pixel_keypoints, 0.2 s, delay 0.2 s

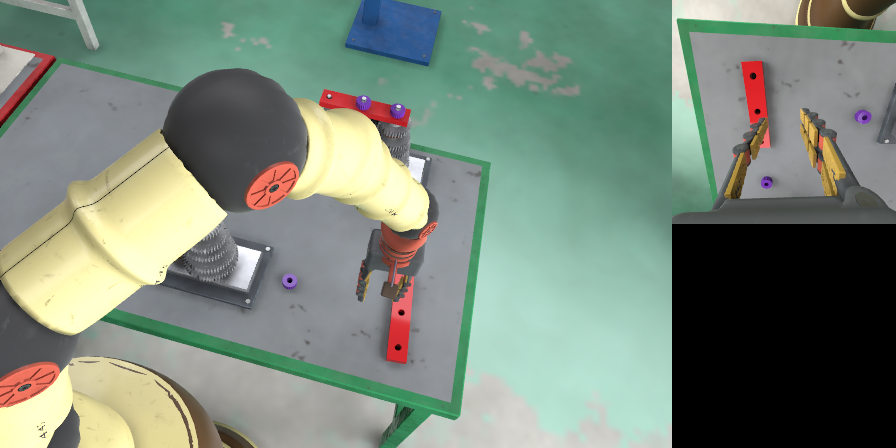R 86 129 1002, -9 53 84, -98 -19 1, 54. Base. Camera 1007, 7 -53 -85

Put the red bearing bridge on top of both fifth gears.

R579576524585622522549612522 B500500500
